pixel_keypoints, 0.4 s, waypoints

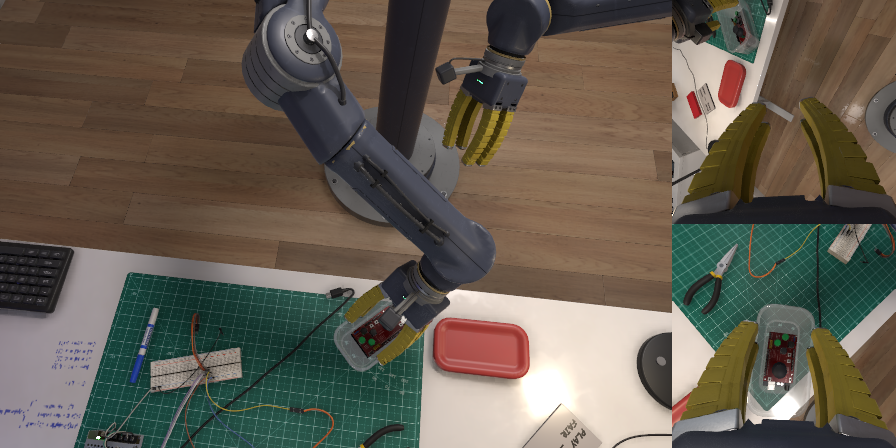R 60 191 784, -50 64 59, -61 -74 29, 65. L 229 -127 813, -22 80 55, -35 -59 72, 41. Camera 882, -2 -39 -92

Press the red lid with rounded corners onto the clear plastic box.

R578600460558706456511615472 L652296500617382498635405503
